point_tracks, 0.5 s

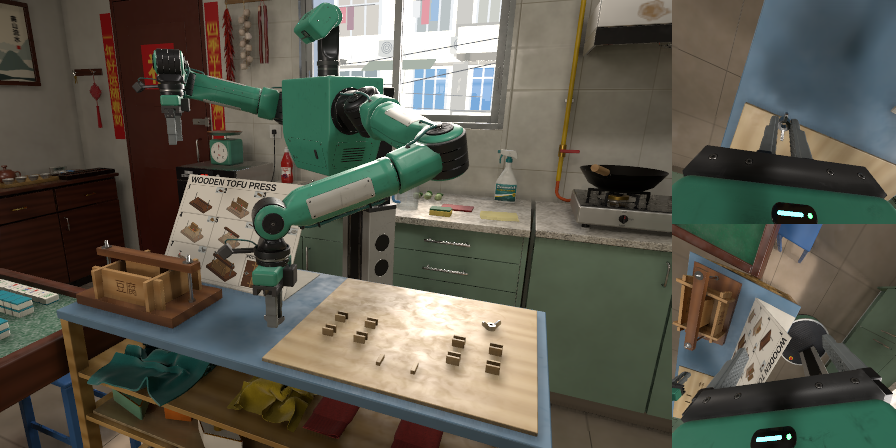R -466 -248 1268, -1 96 27, -21 -27 94, 110. L -124 190 879, -1 96 27, 16 -26 95, 17. Base. Camera 476, 0 -96 -27
0: (171.0, 94.7, 1.235)
1: (171.5, 139.7, 1.206)
2: (177.8, 135.9, 1.329)
10: (271.7, 261.2, 0.847)
11: (276.3, 312.9, 0.896)
12: (271.0, 321.5, 0.861)
base: (0.000, 0.000, 0.000)

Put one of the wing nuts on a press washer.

0: (170.7, 94.8, 1.235)
1: (171.3, 139.8, 1.206)
2: (177.6, 136.0, 1.329)
10: (227.9, 225.5, 0.885)
11: (233.3, 278.4, 0.927)
12: (229.6, 282.1, 0.908)
